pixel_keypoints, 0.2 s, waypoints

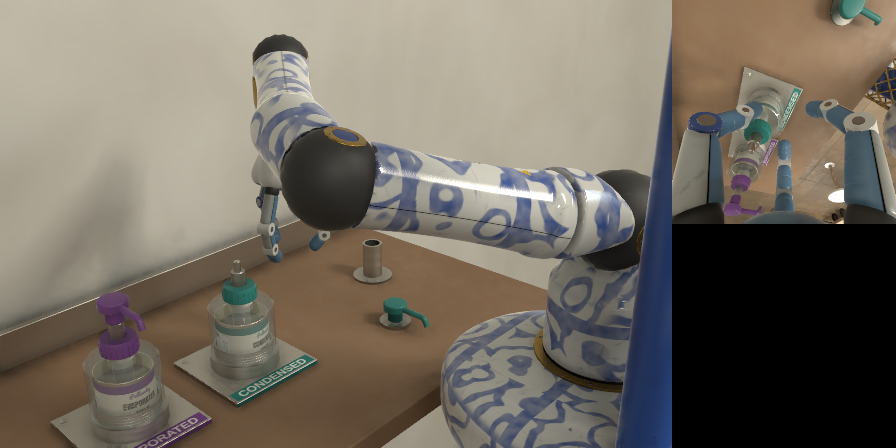R -68 26 1089, 2 93 37, 58 29 -76, 57, tips 0 -36 147, 32 18 146, -31 19 146. Base. Camera 615, -3 -92 -38

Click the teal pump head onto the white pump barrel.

R481406522468513521500537523t500500500i500501500m500500500
